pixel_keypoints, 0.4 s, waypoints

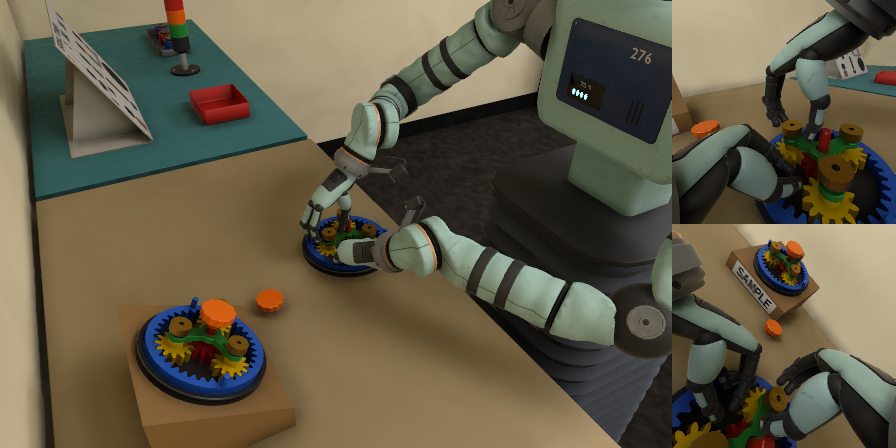R -12 14 929, 0 81 59, -86 30 -41, 36, tips 13 15 105, 18 64 105, 3 63 105. L 26 55 939, -6 17 98, 100 -4 7, 0, tips 14 -30 104, 13 -49 105, 5 -36 62. Base. Camera 620, 0 -80 -60

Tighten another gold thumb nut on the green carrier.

R492426499501503503482521498t500499500i500499500m501501500 L520537508521550507506552506t490506501i499498500m500500500 B500500500
